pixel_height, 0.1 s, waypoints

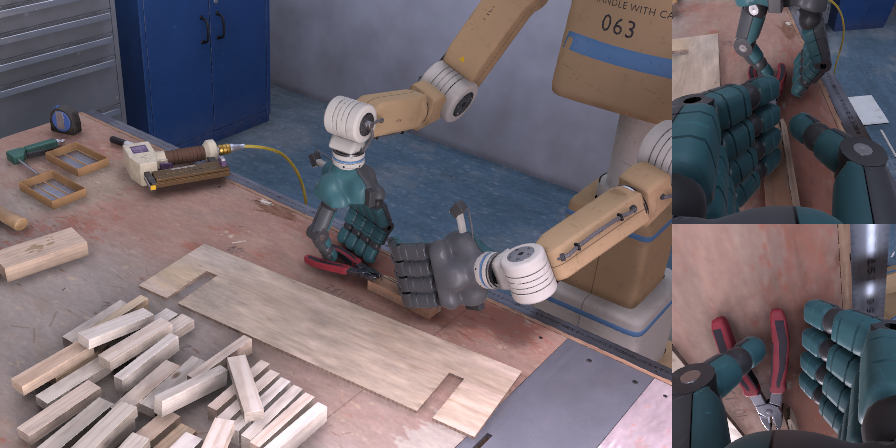R 42 858 1403, -1 100 0, 81 1 59, 37, tips 0 -33 181, 43 30 184, 14 30 184, -14 30 184, -43 30 184. L 156 811 1274, -61 39 69, 75 0 66, 8, tips 0 19 181, 43 -15 183, 14 -15 183, -14 -15 183, -43 -15 183. Camera 886, 1 50 87, 100 -3 0

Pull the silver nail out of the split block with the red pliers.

R343245029500500500479t500513500i500488500m500488500r500488500l500488500 L410266066500500499505t500500499i500500500m500500500r500500500l500479506
